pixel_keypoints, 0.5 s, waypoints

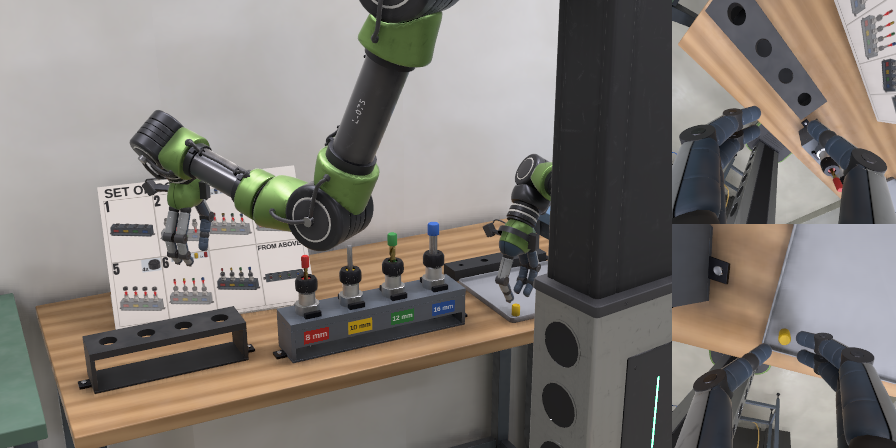R 364 136 1945, 4 94 35, 70 -28 66, 27, tips 0 -22 145, 12 21 146, -12 21 146. L -256 46 1726, 3 94 35, 38 -34 86, 51, tips 0 35 146, 12 -33 146, -12 -33 147. Base. Camera 1690, -3 -94 -35

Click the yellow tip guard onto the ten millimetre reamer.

R678535505671622506682612503t500506499i500497499m500496499 L351442500368525501346549499t500500500i500500500m500499500 B500500500
